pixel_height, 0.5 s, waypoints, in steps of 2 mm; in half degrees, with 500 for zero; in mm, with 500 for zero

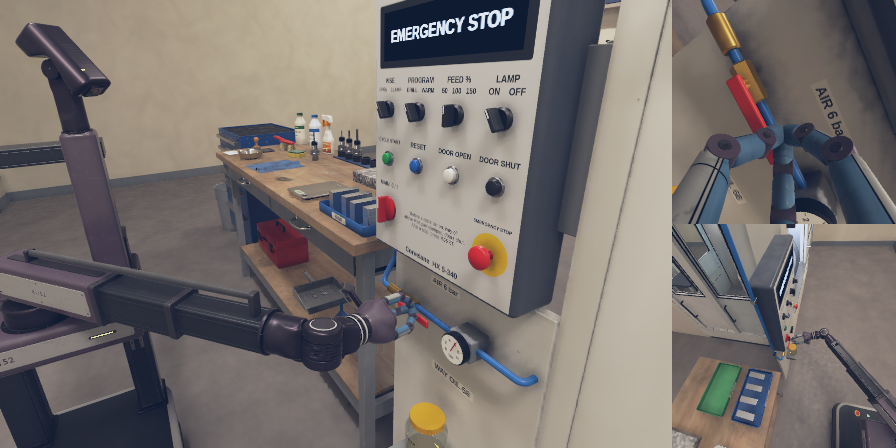R 138 471 726, 72 18 67, 66 -49 -57, 0, tips 0 -7 146, 5 2 147, -5 2 147. Camera 1334, -1 35 94, 100 4 0

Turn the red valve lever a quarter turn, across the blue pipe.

R420319416489498512536t500524484i469482471m531483473
